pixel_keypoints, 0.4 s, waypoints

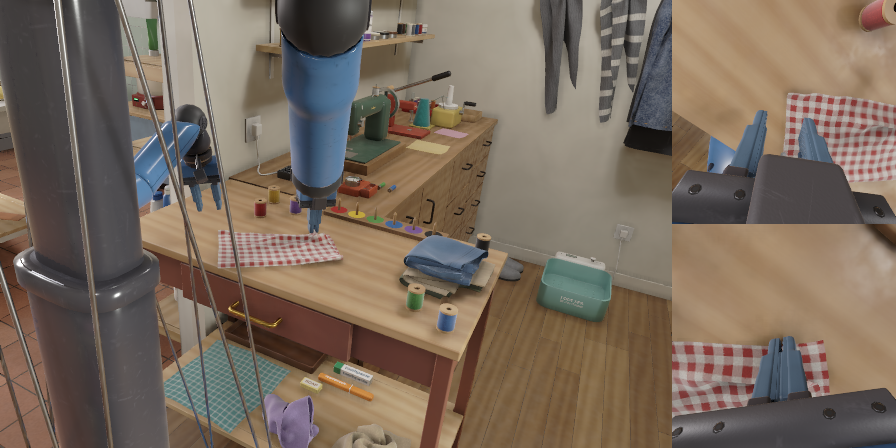R -60 7 1351, -10 84 53, 96 -6 28, 2. L -315 -50 1265, 5 80 60, 99 -9 5, 36. Base. Camera 1419, 7 -91 -42

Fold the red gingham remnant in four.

R480446502470506501481505503 B500499500
